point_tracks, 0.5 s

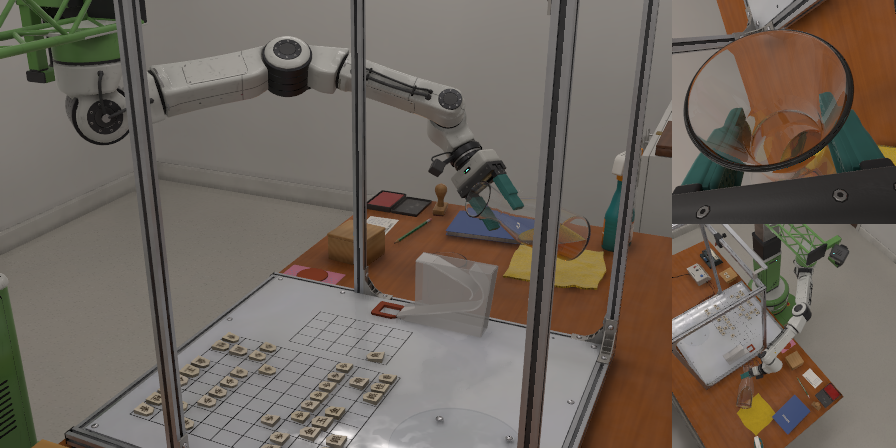R 324 -19 1588, 45 82 -34, -52 56 65, 61. Camera 1497, -2 -92 -38
0: (470.9, 163.3, 1.629)
1: (516.4, 201.0, 1.561)
2: (489.2, 224.6, 1.614)

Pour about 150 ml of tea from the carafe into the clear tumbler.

0: (470.5, 175.1, 1.619)
1: (505.3, 222.2, 1.556)
2: (486.8, 236.6, 1.617)
